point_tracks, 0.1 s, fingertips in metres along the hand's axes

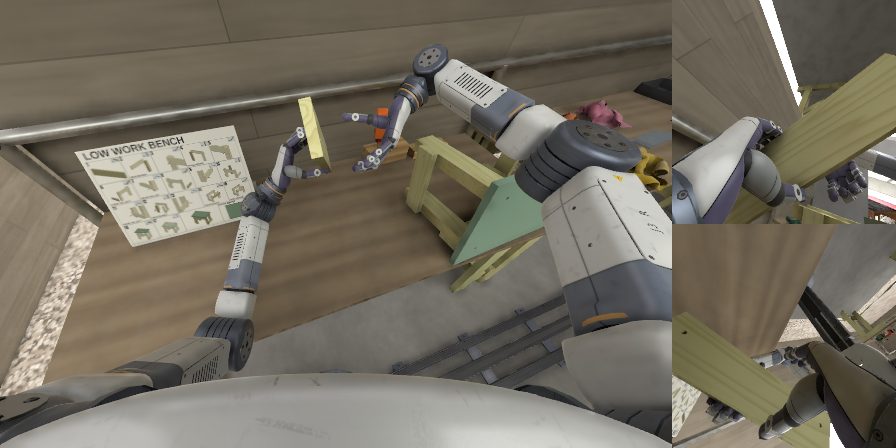R 39 -191 530, -98 21 4, 22 96 19, 96, tips 15 -12 123, 21 104 125, 4 106 125, -13 107 122, -28 105 102. L -41 -179 562, 98 -21 -5, 21 96 19, 82, tips 17 -1 124, 21 -98 125, 3 -98 125, -13 -98 121, -28 -94 108. Base. Head 0 52. Camera 629, 0 -62 -79
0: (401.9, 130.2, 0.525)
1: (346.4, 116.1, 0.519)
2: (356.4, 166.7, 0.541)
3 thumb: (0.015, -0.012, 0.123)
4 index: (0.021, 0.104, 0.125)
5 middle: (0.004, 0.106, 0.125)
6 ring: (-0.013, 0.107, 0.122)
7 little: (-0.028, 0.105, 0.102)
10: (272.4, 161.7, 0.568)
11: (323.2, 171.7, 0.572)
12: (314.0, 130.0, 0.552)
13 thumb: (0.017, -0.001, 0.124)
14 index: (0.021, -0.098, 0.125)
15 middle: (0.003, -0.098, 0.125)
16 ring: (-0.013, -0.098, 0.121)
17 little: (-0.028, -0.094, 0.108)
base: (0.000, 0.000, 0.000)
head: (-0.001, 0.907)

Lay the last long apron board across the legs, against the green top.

0: (394.3, 132.1, 0.526)
1: (338.9, 117.6, 0.519)
2: (348.9, 168.2, 0.542)
4 index: (0.021, 0.106, 0.125)
6 ring: (-0.012, 0.106, 0.122)
7 little: (-0.028, 0.104, 0.103)
10: (272.2, 161.4, 0.567)
11: (322.5, 168.6, 0.570)
12: (314.6, 132.8, 0.553)
13 thumb: (0.021, -0.058, 0.111)
14 index: (0.021, -0.068, 0.125)
15 middle: (0.004, -0.080, 0.125)
16 ring: (-0.012, -0.089, 0.122)
head: (-0.003, 0.907)
